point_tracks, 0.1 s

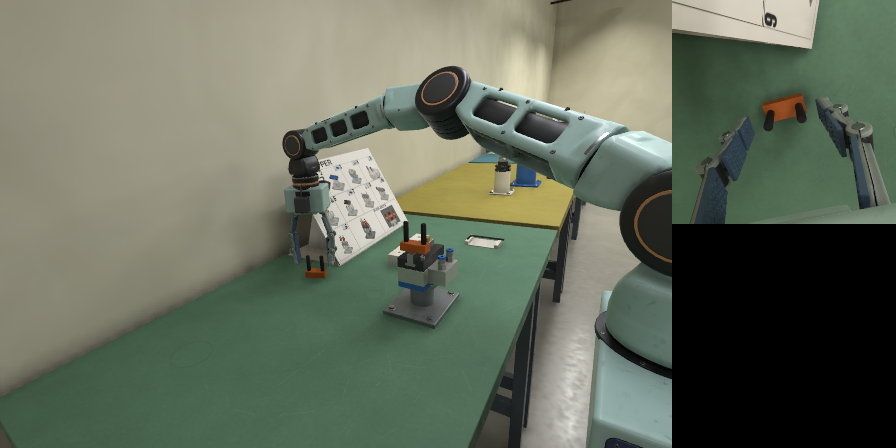R -56 82 914, 8 95 29, 96 0 -26, 76. Base. Camera 400, -8 -95 -30
0: (307.9, 209.8, 0.879)
1: (295.1, 255.1, 0.927)
2: (331.1, 255.9, 0.901)
base: (0.000, 0.000, 0.000)

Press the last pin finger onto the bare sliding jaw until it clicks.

0: (309.5, 216.8, 0.884)
1: (296.7, 261.4, 0.932)
2: (332.5, 262.5, 0.907)
